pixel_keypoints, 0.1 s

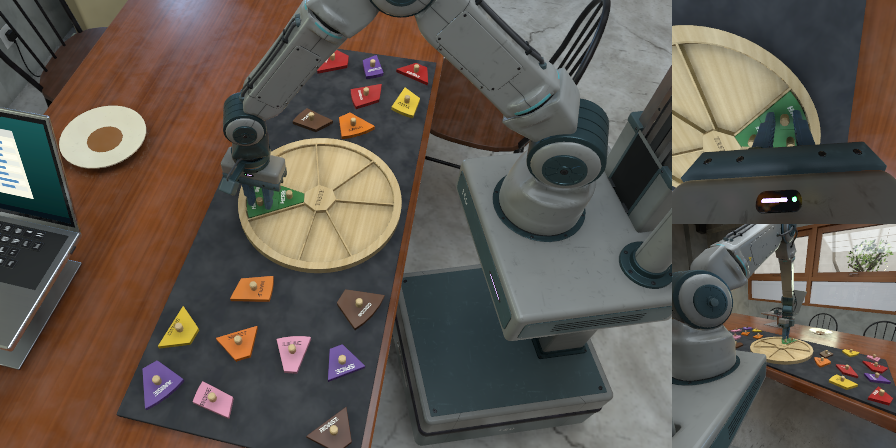R -152 -47 1116, 0 57 82, -96 -22 16, 25. Base. Camera 1661, -1 -57 -82

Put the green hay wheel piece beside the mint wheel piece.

R415403499432466500414460499 B500500500
